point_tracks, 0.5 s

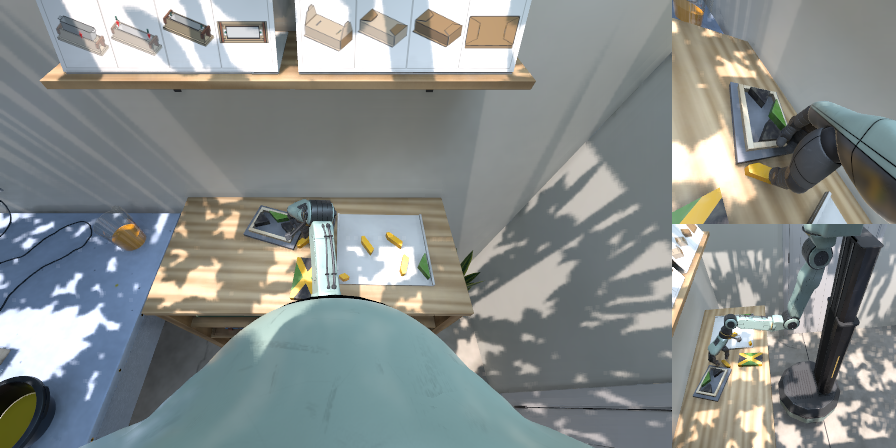R -126 19 969, 0 56 83, -52 -71 48, 37, tips 20 28 149, 31 84 150, 8 84 150, -13 48 80. Base. Head 0 56. Camera 891, 0 -56 -83
0: (296.4, 208.3, 0.869)
1: (303.9, 233.8, 0.956)
2: (296.8, 222.6, 0.983)
3: (0.020, 0.028, 0.149)
4: (0.031, 0.084, 0.150)
5: (0.008, 0.084, 0.150)
6: (-0.013, 0.048, 0.080)
base: (0.000, 0.000, 0.000)
head: (-0.002, 0.977)

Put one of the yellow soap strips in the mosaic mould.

0: (302.7, 213.5, 0.881)
1: (310.4, 237.7, 0.969)
2: (301.6, 227.6, 0.993)
5: (0.008, 0.083, 0.150)
6: (-0.013, 0.048, 0.079)
head: (0.001, 0.978)
